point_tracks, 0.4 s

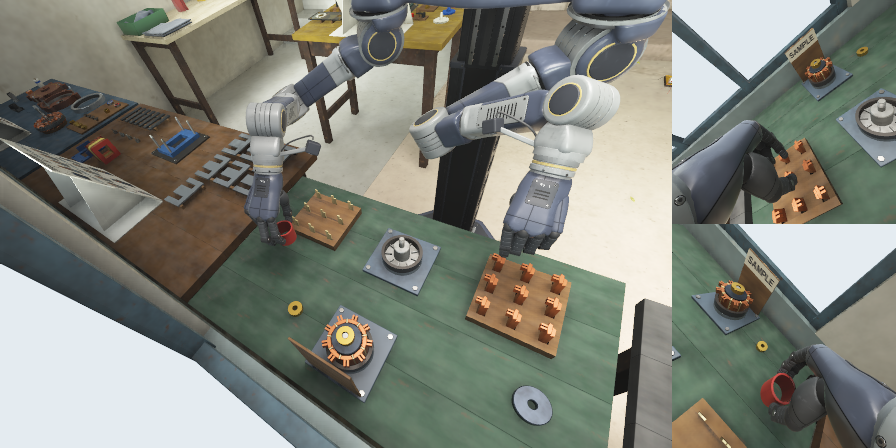R -120 13 686, 17 62 77, -29 78 -56, 40, tips 15 19 124, 23 74 126, 6 74 125, -10 41 60, -21 41 54. L 309 34 540, 17 62 77, 53 -72 46, 14, tips 15 -27 124, 15 -67 126, 7 -44 74, -10 -40 66, -21 -39 60. Base. Camera 1441, -17 -62 -77
0: (263.7, 192.0, 0.594)
1: (287.5, 218.4, 0.702)
2: (277.2, 239.1, 0.669)
3: (0.015, 0.019, 0.124)
4: (0.023, 0.074, 0.126)
5: (0.006, 0.074, 0.125)
6: (-0.010, 0.041, 0.060)
7: (-0.021, 0.041, 0.054)
10: (528.7, 196.2, 0.448)
11: (509.6, 235.1, 0.548)
12: (504.6, 249.1, 0.532)
13: (0.015, -0.027, 0.124)
14: (0.015, -0.067, 0.126)
15: (0.007, -0.044, 0.074)
16: (-0.010, -0.040, 0.066)
17: (-0.021, -0.039, 0.060)
base: (0.000, 0.000, 0.000)

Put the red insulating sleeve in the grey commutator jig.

0: (290.8, 188.4, 0.575)
1: (309.8, 218.5, 0.680)
2: (302.8, 234.5, 0.655)
3: (0.015, 0.024, 0.123)
4: (0.024, 0.071, 0.125)
5: (0.006, 0.073, 0.124)
6: (-0.010, 0.041, 0.059)
7: (-0.020, 0.040, 0.055)
10: (528.9, 196.3, 0.448)
11: (509.7, 235.1, 0.548)
12: (504.7, 249.1, 0.533)
14: (0.015, -0.067, 0.125)
17: (-0.021, -0.039, 0.059)
